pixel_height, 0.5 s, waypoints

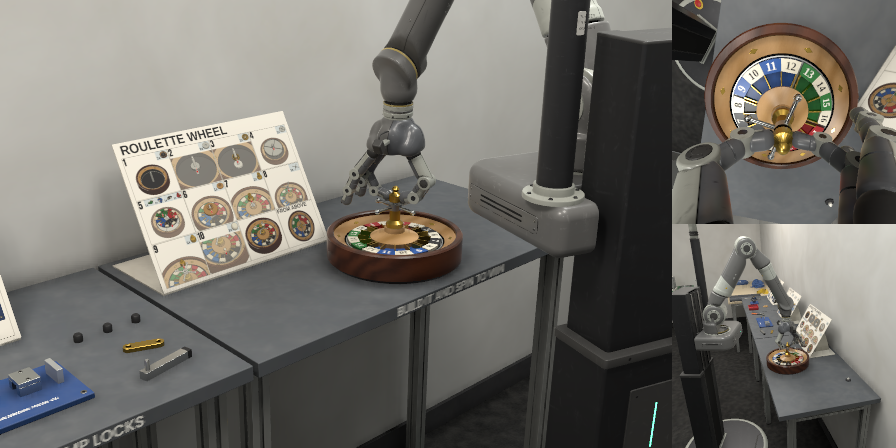R 120 573 1690, -1 100 3, -87 -2 49, 19, tips 0 -23 157, 30 95 176, 0 19 159, -30 94 176. Base. Camera 701, 0 35 94, 100 0 0

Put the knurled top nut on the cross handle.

R394199127500624500485t500513494i500500500m500480489r500500500 B500500500
